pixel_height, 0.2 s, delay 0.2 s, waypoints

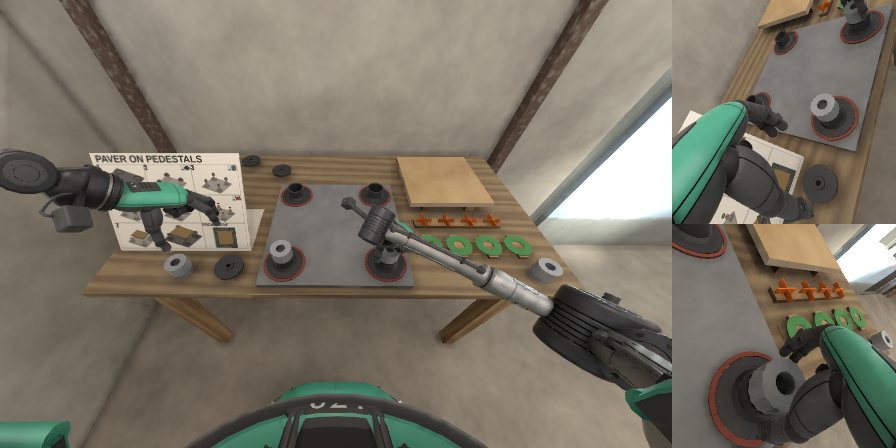R 149 517 359, 0 100 0, 77 0 63, 77, tips 15 1 124, 24 92 125, 7 92 125, -10 40 66, -21 39 60. L -298 355 293, 0 100 0, -70 0 -71, 84, tips 15 2 124, 23 -96 126, 6 -96 125, -10 -40 66, -21 -39 59. Base. Head 0 45. Camera 587, 0 75 66, 100 0 0

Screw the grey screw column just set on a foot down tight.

R388249069500447500499t500500500i500500500m500500500r500501500l500500500 L190231232500500500501t500500500i500500500m500500500r500500500l500500500 B500500500
